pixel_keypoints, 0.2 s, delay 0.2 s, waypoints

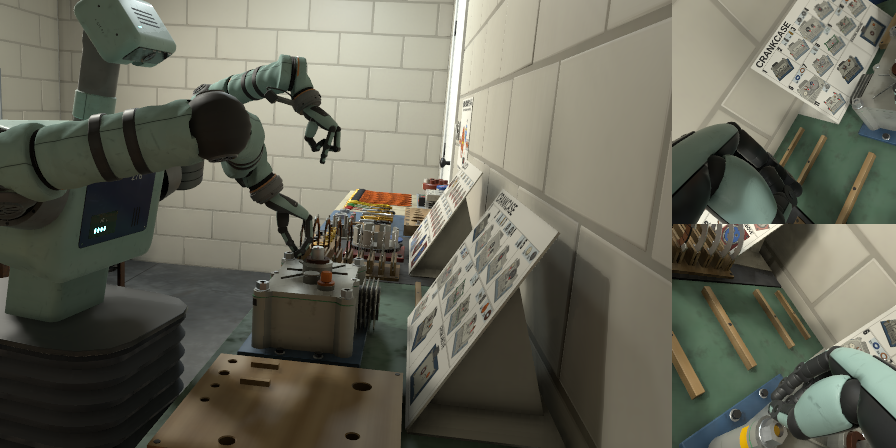R -82 50 1145, -5 98 18, 98 2 18, 0, tips 15 44 101, 18 57 105, 4 45 106. L -28 -139 1285, -6 98 18, -89 -14 44, 0, tips 18 -37 67, 14 -40 105, 5 -37 62. Camera 1241, 6 -98 -18

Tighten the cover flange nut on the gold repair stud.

R456444499442537496466537501t493466505i500501500m500491495 L488317499482401499490402499t500500500i499499501m500500500
